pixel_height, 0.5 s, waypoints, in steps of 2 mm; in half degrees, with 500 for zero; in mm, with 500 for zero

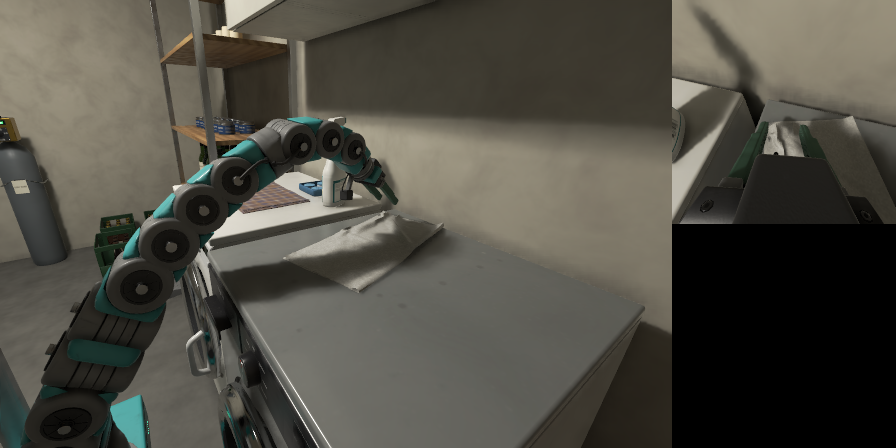R 144 241 820, 55 66 51, 68 0 -73, 45. Camera 1155, 1 37 93, 100 -2 0

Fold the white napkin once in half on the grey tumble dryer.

R387191476500513500520
